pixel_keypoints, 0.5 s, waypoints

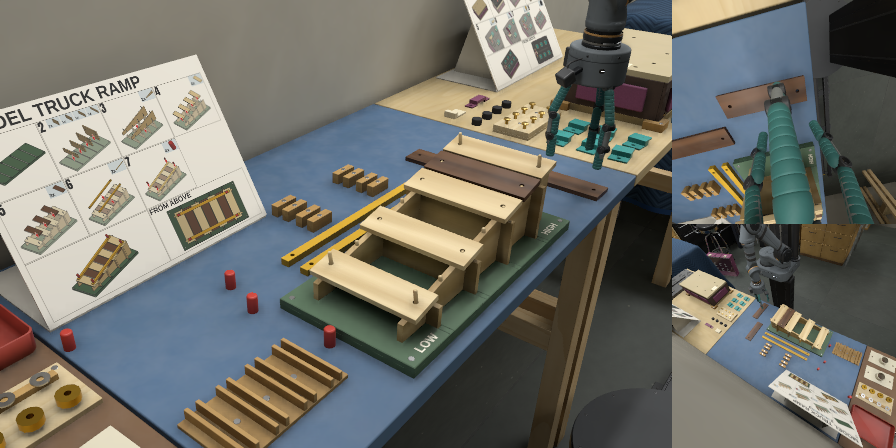R 452 -133 1252, -1 87 50, 98 9 -15, 87. Base. Camera 572, 0 -87 -50

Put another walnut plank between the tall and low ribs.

R746348529705432528763439528 B500500500
